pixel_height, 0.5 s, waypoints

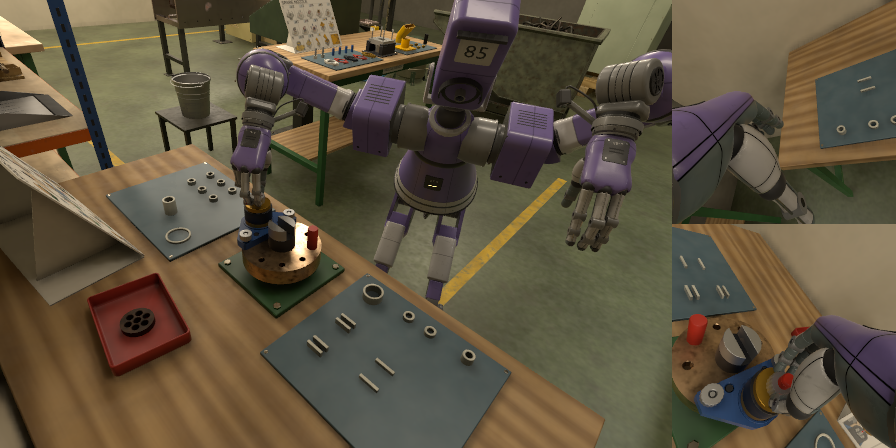R -129 454 688, 0 100 0, -18 0 -98, 24, tips 14 27 124, 24 66 125, 6 66 125, -10 40 59. L 417 347 516, 0 100 0, 34 0 94, 96, tips 15 12 123, 21 -106 124, 4 -106 125, -13 -107 122. Base. Camera 604, 5 60 80, 100 -8 0

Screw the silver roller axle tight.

R257194150500623500486t503520493i499491498m500491497r500501498 L570219256 B500500500
